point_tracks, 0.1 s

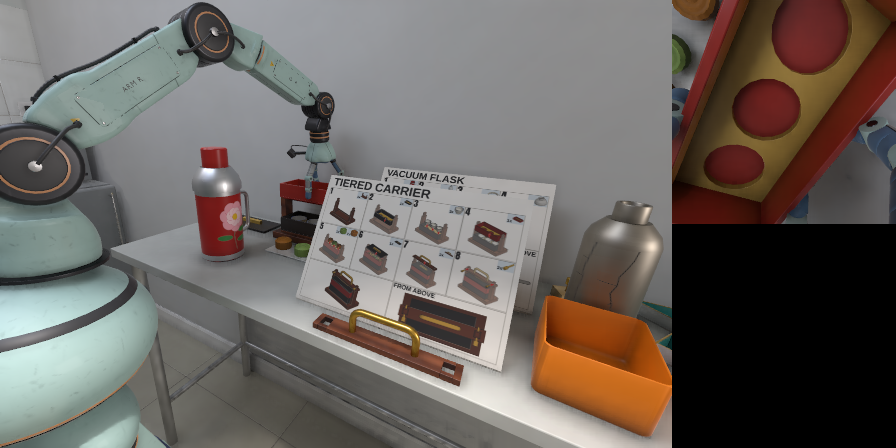R -45 -118 993, 3 90 43, 50 -39 77, 104, tips 0 -77 145, 39 35 149, -36 35 147. Base. Camera 1238, 3 -95 -32
0: (319.2, 149.7, 0.941)
1: (310.3, 192.6, 0.945)
2: (330.8, 181.4, 1.041)
3: (0.000, -0.077, 0.145)
4: (0.039, 0.035, 0.149)
5: (-0.036, 0.035, 0.147)
base: (0.000, 0.000, 0.000)

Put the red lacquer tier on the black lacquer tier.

0: (318.9, 151.1, 0.942)
1: (311.4, 193.2, 0.952)
2: (329.4, 183.2, 1.036)
3: (-0.001, -0.049, 0.150)
4: (0.028, 0.016, 0.147)
5: (-0.022, 0.013, 0.143)
